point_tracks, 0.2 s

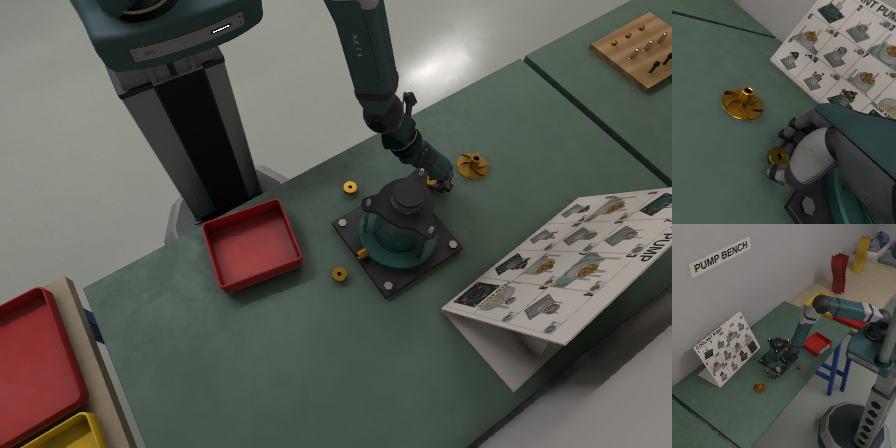R 214 -102 971, 12 29 95, 81 52 -26, 23, tips 14 26 124, 24 64 125, 6 65 125. Base. Camera 837, 0 -45 -89
0: (435.2, 154.6, 0.857)
1: (421.6, 173.1, 0.977)
2: (438.4, 182.6, 0.965)
3: (0.014, 0.026, 0.124)
4: (0.024, 0.064, 0.125)
5: (0.006, 0.065, 0.125)
base: (0.000, 0.000, 0.000)

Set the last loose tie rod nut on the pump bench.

0: (435.1, 154.8, 0.858)
1: (420.3, 172.7, 0.978)
2: (439.2, 183.4, 0.966)
3: (0.014, 0.022, 0.124)
4: (0.024, 0.068, 0.125)
5: (0.006, 0.069, 0.125)
